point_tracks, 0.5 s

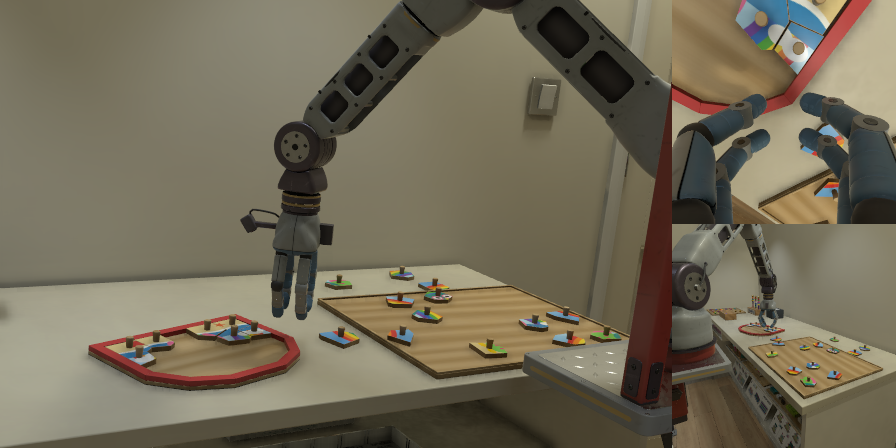R -68 127 1396, -9 98 20, 12 -19 97, 28, tips 18 -22 147, 18 22 147, -18 22 147, -18 -22 146. Camera 478, 9 -98 -20
0: (297.7, 229.2, 1.372)
1: (288.8, 308.7, 1.372)
2: (294.0, 300.2, 1.419)
3: (0.018, -0.022, 0.147)
4: (0.018, 0.022, 0.147)
5: (-0.018, 0.022, 0.147)
6: (-0.018, -0.022, 0.146)

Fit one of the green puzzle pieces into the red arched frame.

0: (391.3, 236.1, 1.392)
1: (388.2, 314.7, 1.394)
2: (379.0, 305.3, 1.439)
5: (-0.018, 0.022, 0.146)
